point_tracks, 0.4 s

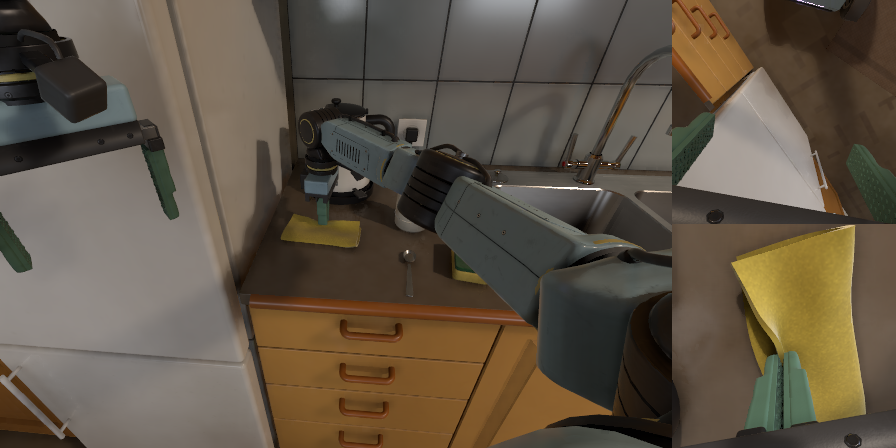R -28 -13 754, 0 82 57, -21 56 -80, 3. L -217 3 306, 0 82 57, -76 37 -53, 110. Camera 449, 0 -82 -57
0: (321.4, 168.8, 0.686)
1: (323.7, 214.4, 0.763)
2: (321.3, 219.8, 0.745)
10: (32.1, 89.6, 0.237)
11: (9.4, 256.2, 0.271)
12: (172.1, 202.7, 0.340)

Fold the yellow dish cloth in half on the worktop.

0: (321.9, 168.8, 0.687)
1: (325.7, 210.6, 0.778)
2: (319.9, 223.8, 0.733)
10: (33.0, 89.7, 0.238)
11: (10.0, 255.9, 0.272)
12: (172.4, 202.6, 0.341)
